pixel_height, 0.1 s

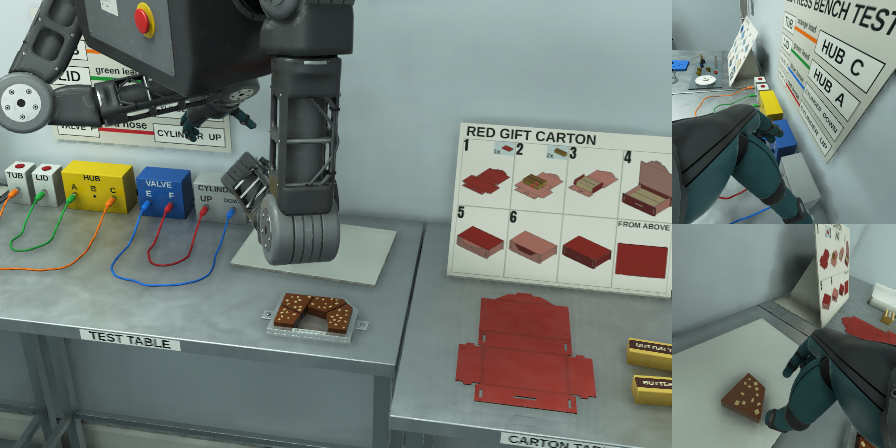R -64 857 1408, -3 96 29, 99 0 12, 31, tips 15 15 125, 15 78 125, 7 44 74, -10 40 66. L -227 667 1543, 25 78 57, 96 -13 -24, 96, tips 15 12 123, 21 -106 124, 4 -106 125, -13 -107 122. Base. Camera 920, 0 50 87, 100 0 0

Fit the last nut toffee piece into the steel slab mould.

R302233068513518500499t500499500i500500500m500500500r500500500 B500500500
